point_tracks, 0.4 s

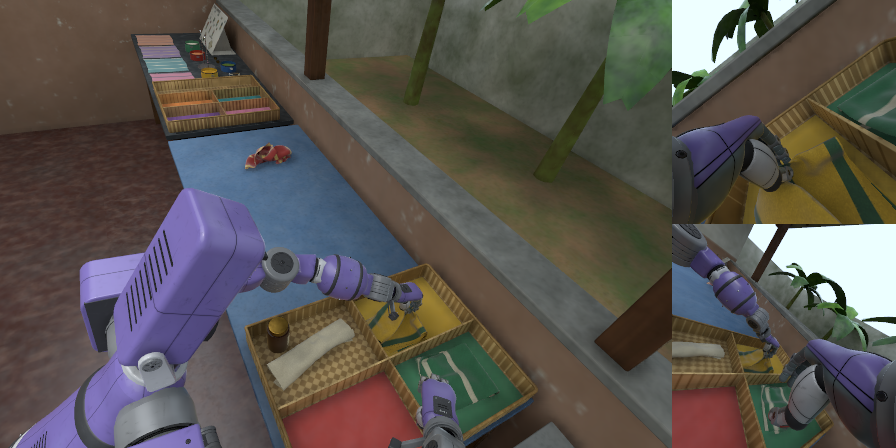R 183 381 784, -2 51 86, 28 -82 50, 40, tips 15 20 124, 21 74 125, 4 75 125, -13 75 121. L 238 276 1191, 12 67 74, -89 40 -22, 0, tips 17 -43 122, 21 -57 125, 4 -56 125, -13 -51 122. Base. Camera 1025, 11 -74 -66
0: (435.4, 396.3, 0.681)
1: (418.8, 417.8, 0.769)
2: (423.3, 388.0, 0.799)
3: (0.015, 0.020, 0.124)
4: (0.021, 0.074, 0.125)
5: (0.004, 0.075, 0.125)
6: (-0.013, 0.075, 0.121)
10: (410.2, 288.7, 1.102)
11: (406.3, 310.0, 1.188)
12: (411.5, 307.2, 1.193)
13: (0.017, -0.043, 0.122)
14: (0.021, -0.057, 0.125)
15: (0.004, -0.056, 0.125)
16: (-0.013, -0.051, 0.122)
base: (0.000, 0.000, 0.000)

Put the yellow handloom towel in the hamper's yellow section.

0: (437.1, 395.8, 0.685)
1: (420.0, 417.5, 0.773)
2: (424.5, 387.7, 0.803)
6: (-0.013, 0.074, 0.121)
10: (411.0, 288.9, 1.106)
11: (406.9, 310.2, 1.192)
12: (412.2, 307.4, 1.197)
13: (0.017, -0.057, 0.116)
14: (0.020, -0.046, 0.121)
15: (0.005, -0.050, 0.123)
base: (0.065, -0.001, 0.000)
